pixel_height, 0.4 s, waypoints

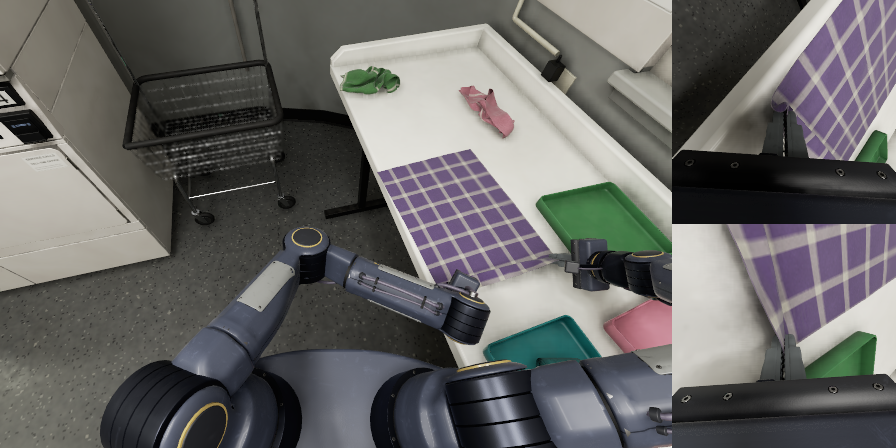R 555 716 373, -9 82 56, -7 -57 82, 2. L 276 718 295, 25 79 56, 41 -61 67, 2. Base. Head 0 56. Camera 741, 0 83 56, 100 0 0

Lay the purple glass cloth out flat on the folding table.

R555256027500500500521 L452285026500500500521 B500500500 E500500
